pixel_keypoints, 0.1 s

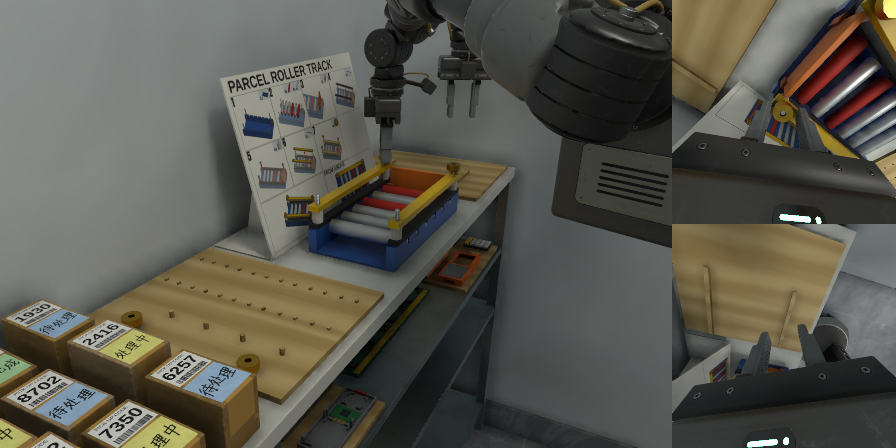R 281 -252 1303, 0 93 38, 100 1 -2, 38. L 100 -143 1182, 0 92 38, -2 38 -92, 36. Camera 1247, 0 -92 -38

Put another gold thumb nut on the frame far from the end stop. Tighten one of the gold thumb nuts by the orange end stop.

R629236494 L550290494549386494547375494
